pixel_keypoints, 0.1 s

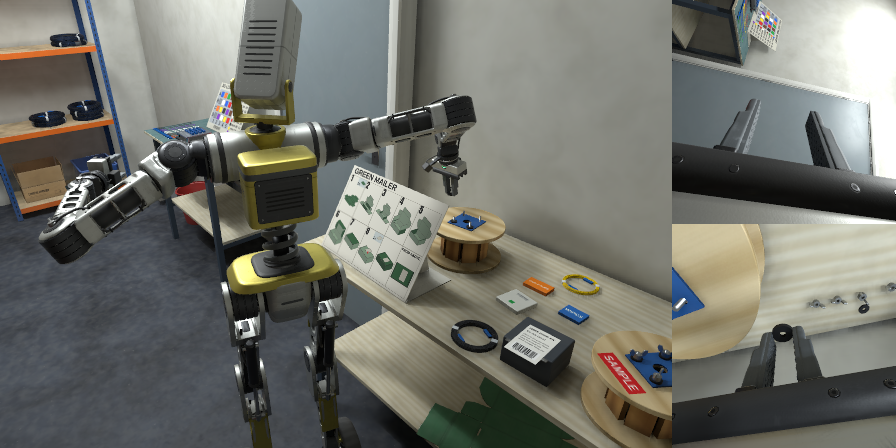R 398 -115 1632, 22 79 57, -61 -35 71, 20. L -673 -180 1465, 7 -45 89, -2 -89 -45, 50. Base. Camera 1620, -2 -89 -46

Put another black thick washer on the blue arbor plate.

R616408479621456484616453476 L264434500 B500500500
